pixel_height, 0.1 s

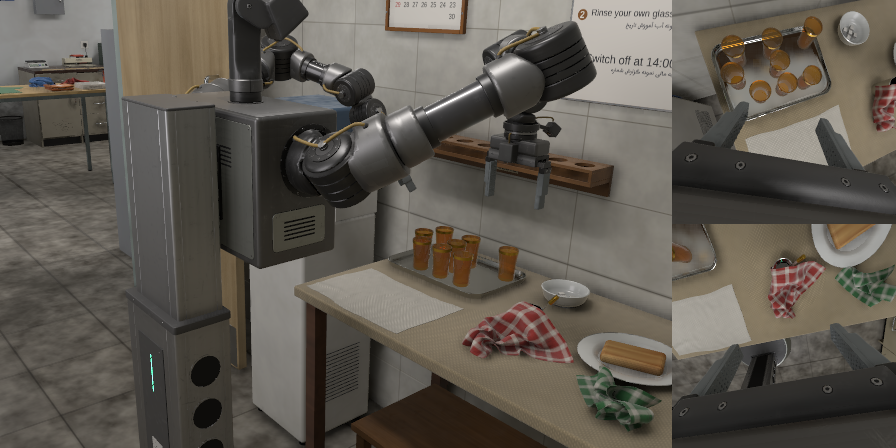R 369 352 1298, 0 100 0, 64 0 -77, 110. L 193 428 1688, 52 86 1, 15 -7 -99, 85. Base. Camera 689, 1 31 95, 100 -2 0

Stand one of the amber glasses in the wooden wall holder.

R513195337 L407192236503500483498 B500500500
